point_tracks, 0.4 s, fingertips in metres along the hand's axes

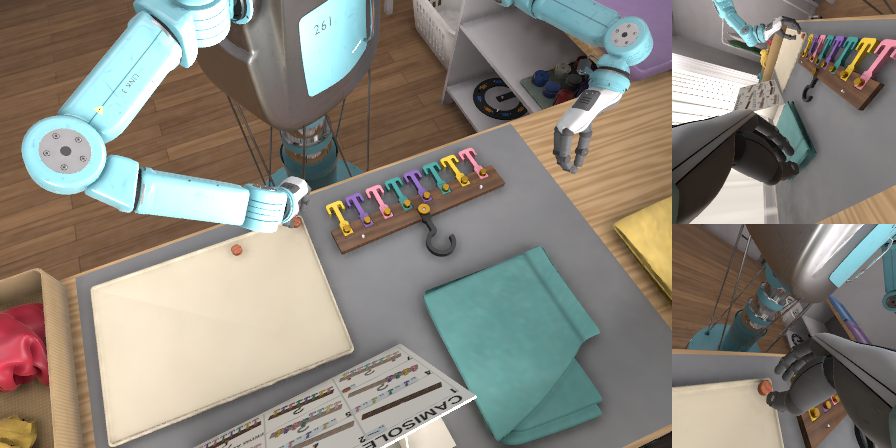R -86 -20 968, 5 49 87, 39 -81 44, 27, tips 15 26 125, 24 68 126, 6 68 125. L 455 -118 887, 22 83 51, 86 -41 31, 10, tips 15 -34 124, 21 -59 125, 4 -59 125. Base. Camera 880, -5 -49 -87
0: (285.7, 180.6, 0.863)
1: (288.8, 222.5, 0.957)
2: (298.4, 204.4, 0.978)
3 thumb: (0.015, 0.026, 0.125)
4 index: (0.024, 0.068, 0.126)
5 middle: (0.006, 0.068, 0.125)
10: (575.6, 100.8, 0.826)
11: (578.0, 158.6, 0.891)
12: (567.0, 164.4, 0.882)
13 thumb: (0.015, -0.034, 0.124)
14 index: (0.021, -0.059, 0.125)
15 middle: (0.004, -0.059, 0.125)
base: (0.000, 0.000, 0.000)

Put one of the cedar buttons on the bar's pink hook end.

0: (285.0, 182.2, 0.869)
1: (288.1, 224.0, 0.963)
2: (297.9, 205.4, 0.984)
4 index: (0.024, 0.069, 0.126)
5 middle: (0.006, 0.069, 0.125)
10: (575.5, 100.7, 0.825)
11: (578.0, 158.5, 0.891)
12: (566.8, 164.4, 0.882)
